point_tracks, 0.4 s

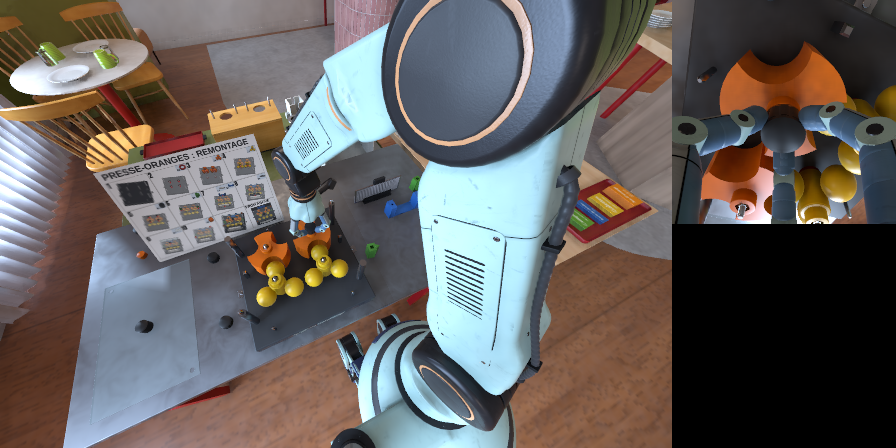R -75 9 647, 0 53 85, 26 82 -52, 27, tips 0 -22 145, 19 10 145, -18 10 145. Base. Camera 1489, 0 -53 -85
0: (304.3, 200.5, 0.545)
1: (307.6, 219.6, 0.659)
2: (310.9, 233.1, 0.635)
3: (0.000, -0.022, 0.145)
4: (0.019, 0.010, 0.145)
5: (-0.018, 0.010, 0.145)
base: (0.000, 0.000, 0.000)

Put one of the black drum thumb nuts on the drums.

0: (304.4, 200.8, 0.546)
1: (310.5, 221.8, 0.656)
2: (307.9, 231.2, 0.639)
3: (0.000, -0.009, 0.139)
4: (0.001, 0.001, 0.136)
5: (-0.002, -0.001, 0.136)
